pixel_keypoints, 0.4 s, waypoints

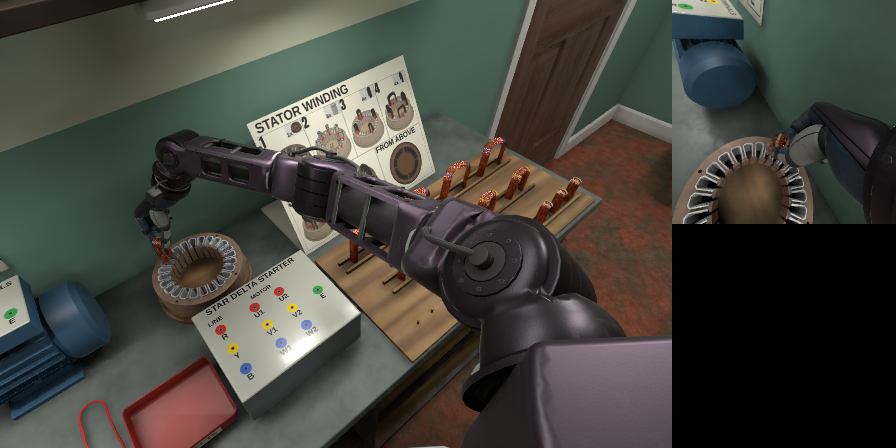R -334 37 739, 10 89 44, -94 -6 34, 0, tips 14 32 105, 14 47 105, 5 37 58, -8 35 51, -18 34 46. Base. Camera 674, -4 -67 -74

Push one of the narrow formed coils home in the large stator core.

R305440499331527501323526501t499504499i500496499m500500500r500500500l500500500 B500500500
